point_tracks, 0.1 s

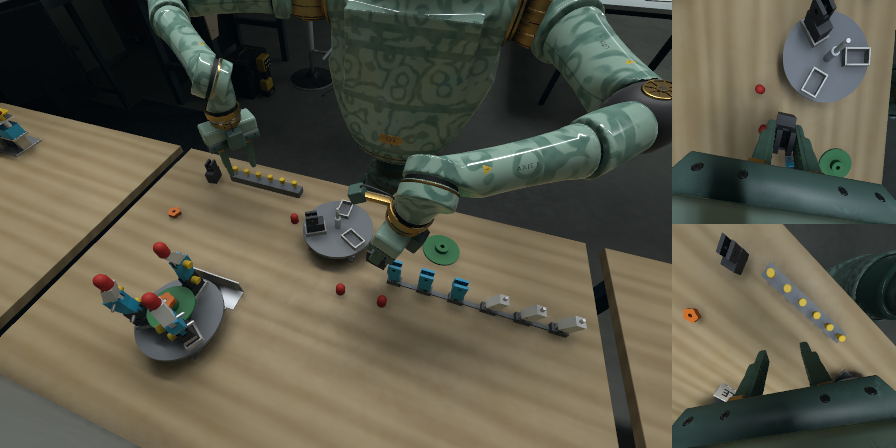R -224 -138 733, 2 62 78, 83 -44 33, 44. L 83 52 582, -19 49 85, 55 -66 51, 23. Base. Camera 615, -2 -62 -79
0: (225.2, 119.7, 0.639)
1: (227.4, 169.7, 0.722)
2: (252.7, 159.6, 0.743)
10: (403.6, 218.5, 0.480)
11: (384.6, 242.9, 0.593)
12: (373.6, 259.0, 0.571)
base: (0.000, 0.000, 0.000)

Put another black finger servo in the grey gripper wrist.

0: (206.7, 114.0, 0.672)
1: (210.0, 159.0, 0.763)
2: (236.3, 155.9, 0.769)
10: (380.2, 199.2, 0.510)
11: (366.0, 227.9, 0.619)
12: (359.2, 233.6, 0.611)
